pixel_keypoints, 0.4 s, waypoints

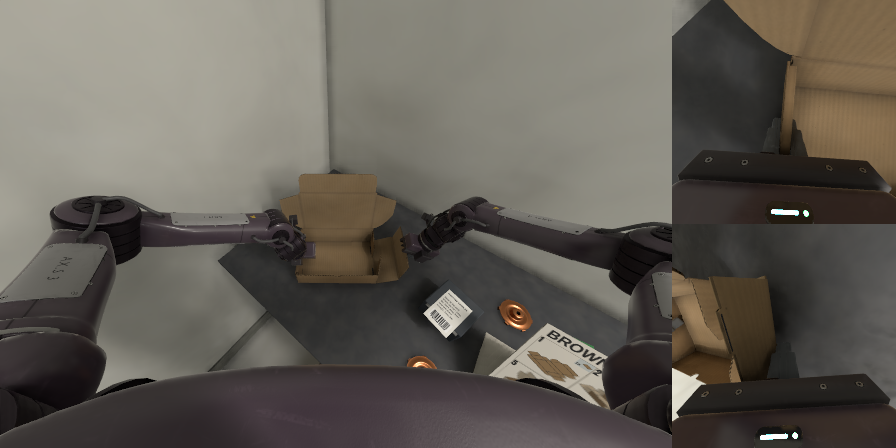R 215 121 758, -45 53 72, 89 29 34, 0. L -120 104 787, 0 23 97, 100 0 0, 9. Base. Head 0 53. Camera 713, 0 -60 -80

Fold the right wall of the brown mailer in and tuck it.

R584526481554547482561551488 L460539505468544505463544505 B500500501
